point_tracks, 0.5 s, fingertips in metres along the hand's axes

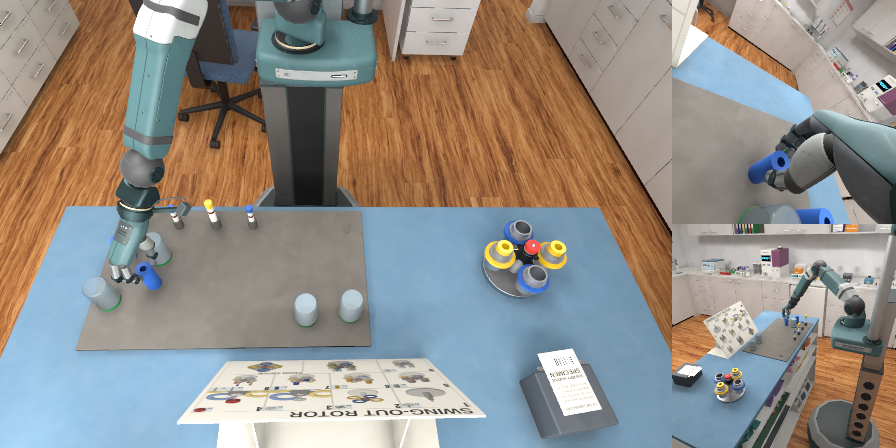R -412 97 857, -4 56 83, -49 71 -51, 29, tips 15 24 125, 21 67 126, 4 68 125. Base. Camera 862, 4 -56 -83
0: (120.2, 238.7, 0.757)
1: (150.9, 259.6, 0.869)
2: (134.1, 277.2, 0.844)
3 thumb: (0.015, 0.024, 0.125)
4 index: (0.021, 0.067, 0.126)
5 middle: (0.004, 0.068, 0.125)
base: (0.000, 0.000, 0.000)

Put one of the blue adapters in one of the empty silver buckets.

0: (114.3, 231.2, 0.735)
1: (143.5, 256.7, 0.843)
2: (132.4, 268.2, 0.827)
3 thumb: (0.015, 0.034, 0.122)
4 index: (0.021, 0.061, 0.124)
5 middle: (0.004, 0.065, 0.123)
